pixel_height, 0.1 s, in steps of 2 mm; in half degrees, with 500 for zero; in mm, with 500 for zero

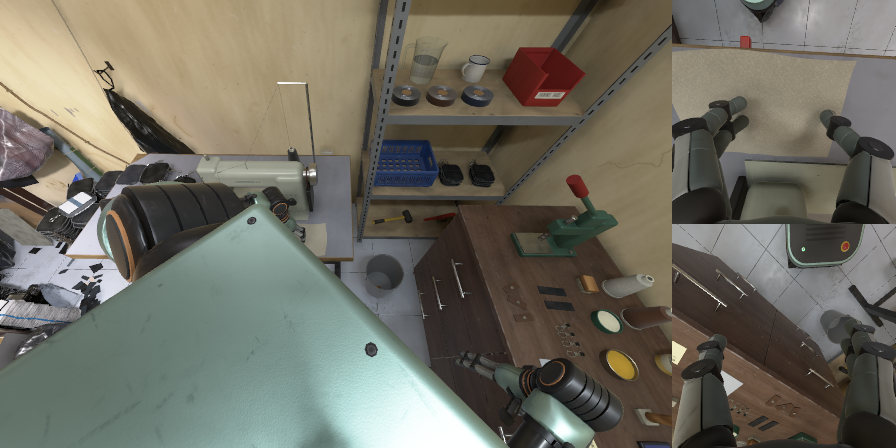R 377 674 -36, 0 100 0, -70 0 71, 126, tips 0 -75 146, 12 74 147, -12 74 147. L -183 771 420, 1 100 0, -100 1 1, 81, tips 0 49 146, 12 -48 147, -12 -48 147. Camera 1623, 0 84 54, 100 0 0

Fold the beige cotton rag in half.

R489382475500500500500 L289237427500500500498t500496500i500504500m500504500
